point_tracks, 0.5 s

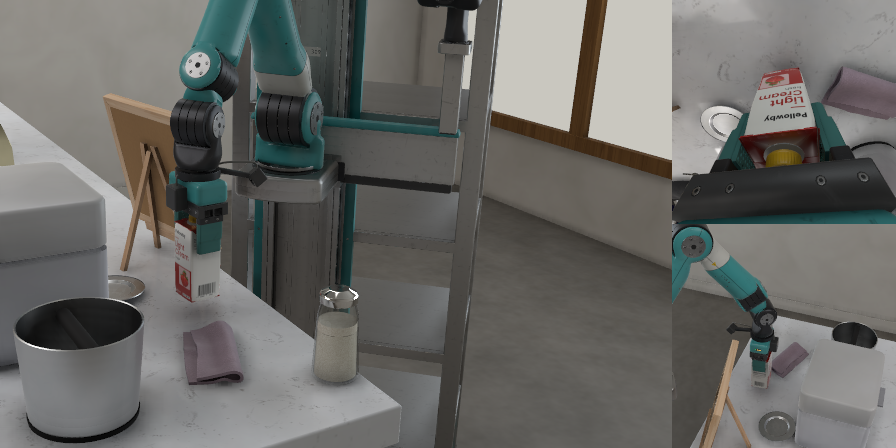R -219 24 1385, -5 94 32, 62 28 -73, 55. Camera 1524, 5 -95 -32
0: (196.8, 164.7, 1.346)
1: (185.2, 231.0, 1.412)
2: (209.2, 245.0, 1.358)

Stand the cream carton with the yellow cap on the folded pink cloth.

0: (202.1, 171.4, 1.304)
1: (194.4, 239.4, 1.371)
2: (210.3, 254.2, 1.315)
